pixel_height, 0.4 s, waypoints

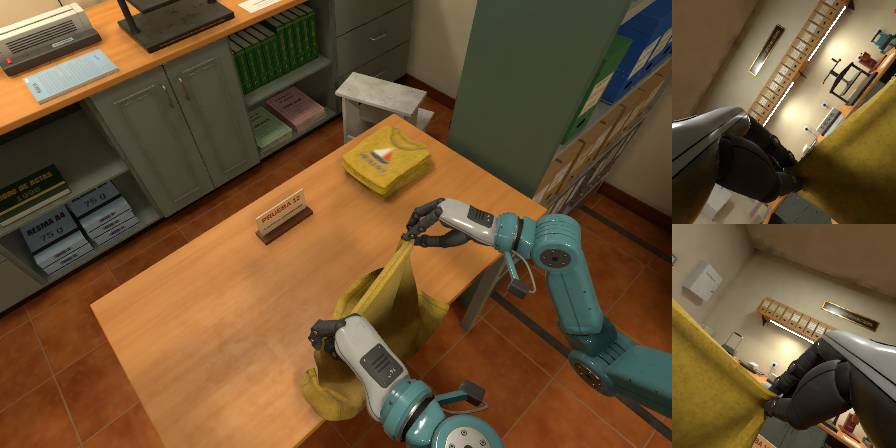R 101 579 412, -73 66 17, -57 -72 39, 0, tips 16 35 125, 22 49 125, 4 45 124. L -41 530 208, -57 72 40, 41 66 -63, 0, tips 15 -37 125, 22 -50 126, 3 -47 126. Base. Camera 880, -4 80 60, 100 5 0

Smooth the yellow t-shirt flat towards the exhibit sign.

R395239301505495497500t503531486i497480490m501492495 L312355339506496497500t504468486i496520490m503511493 B500500500
